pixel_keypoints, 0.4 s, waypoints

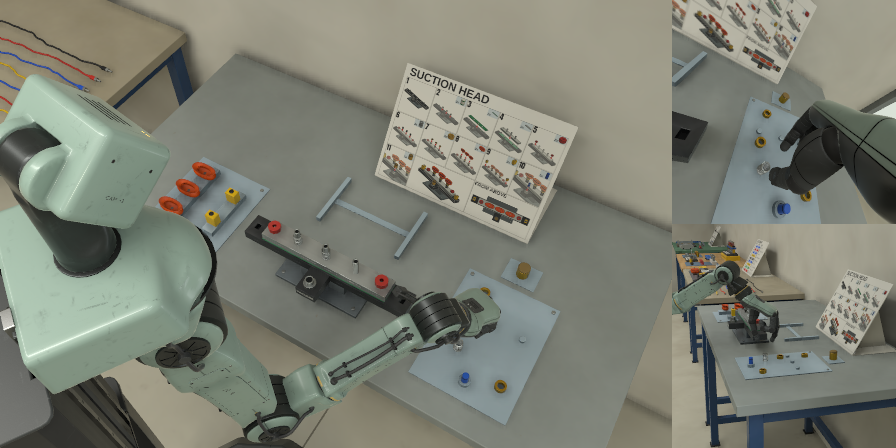R 258 215 1355, 3 58 81, 78 -52 35, 18, tips 20 30 149, 20 82 151, 8 52 90, -13 49 80. Base. Camera 1326, -4 -59 -81

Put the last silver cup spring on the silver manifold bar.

R635619504622669504633655503t500500500i500499500m500500499r500500499 B500500500
